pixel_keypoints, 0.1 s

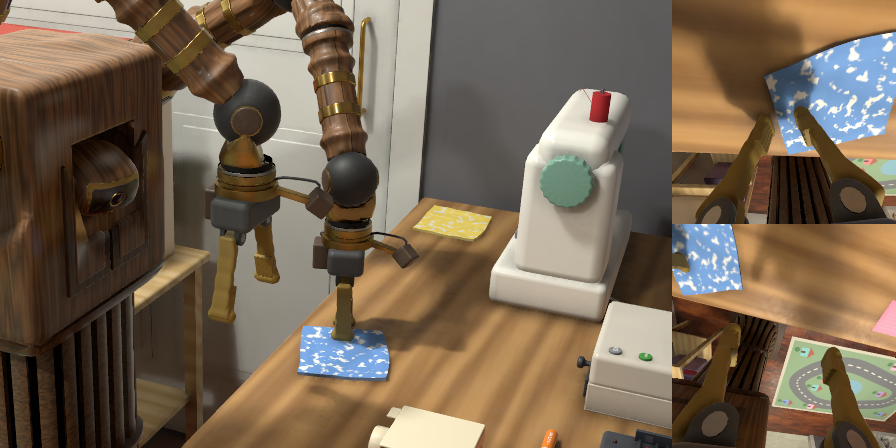R -103 77 1129, -4 93 36, -37 32 -87, 100. L 11 137 1364, -4 93 35, -6 35 -93, 27. Camera 636, 4 -93 -36

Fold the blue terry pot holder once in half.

R411451500 L509535497506664501507645495
